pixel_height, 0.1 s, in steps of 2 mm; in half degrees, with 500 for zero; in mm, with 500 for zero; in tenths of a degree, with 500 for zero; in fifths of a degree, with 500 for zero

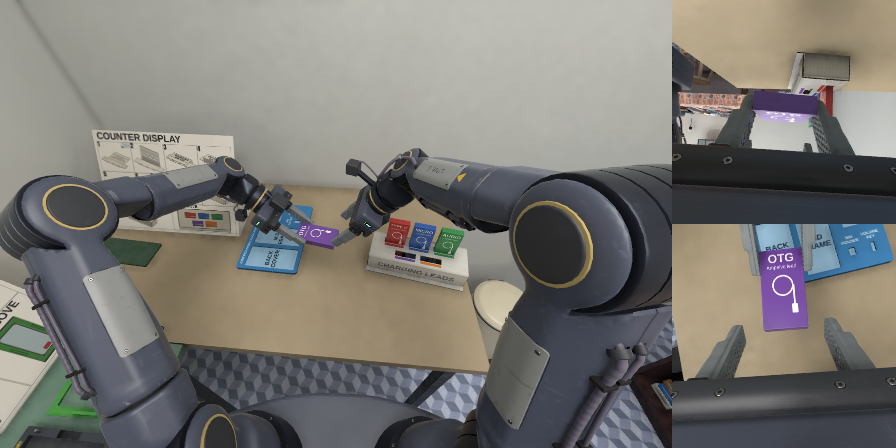R 15 476 430, -58 80 16, 27 0 96, 76. L -79 521 457, 76 61 -20, 26 -1 96, 52. Base. Head 2 47. Camera 1467, 0 73 68, 100 0 0

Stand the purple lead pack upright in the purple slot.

R358226500502500506500 L309232477513504502494 B500500500
